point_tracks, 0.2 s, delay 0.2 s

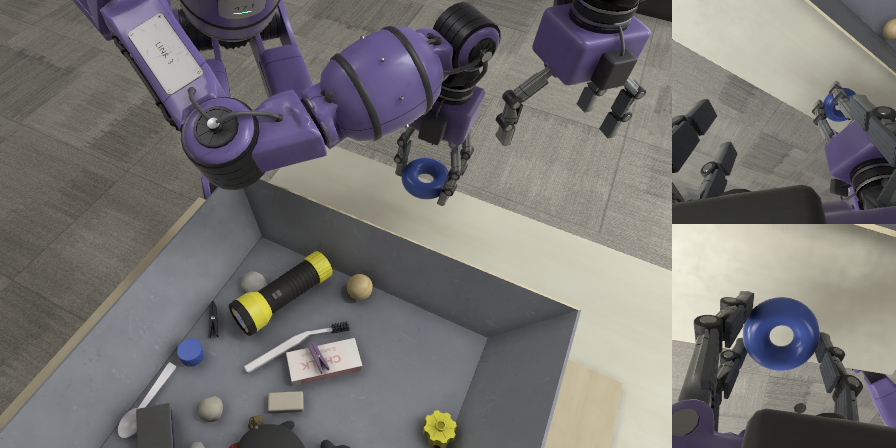R 149 -83 871, -8 64 76, -89 -39 24, 73. L 286 -125 703, 0 61 79, -96 23 -19, 128. Camera 756, 1 -61 -79
0: (441.6, 115.2, 0.780)
1: (451.2, 183.6, 0.860)
2: (399.2, 162.8, 0.883)
10: (582.3, 51.6, 0.609)
11: (499.0, 140.8, 0.690)
12: (596.3, 118.9, 0.717)

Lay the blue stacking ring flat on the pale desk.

0: (435.3, 146.3, 0.849)
1: (442.0, 207.3, 0.927)
2: (400.5, 188.5, 0.951)
10: (582.5, 51.8, 0.609)
11: (499.1, 141.0, 0.690)
12: (596.4, 119.1, 0.717)
